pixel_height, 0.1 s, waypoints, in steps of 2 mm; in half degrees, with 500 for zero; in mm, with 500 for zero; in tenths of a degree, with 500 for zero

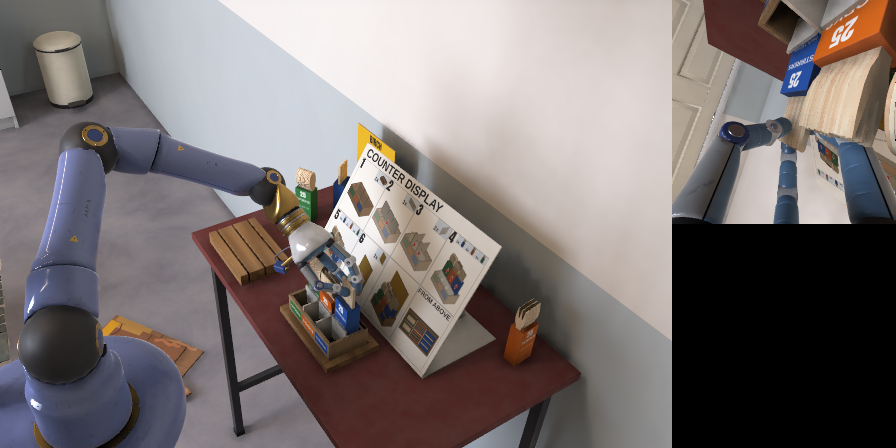R 26 863 908, 61 57 -55, 72 -12 68, 10, tips 0 0 142, 9 17 145, -13 15 148. Base. Camera 1812, 0 61 79, 100 -1 0

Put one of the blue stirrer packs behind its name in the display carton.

R344291473500500501504t500517487i511493502m508480493 B500501500
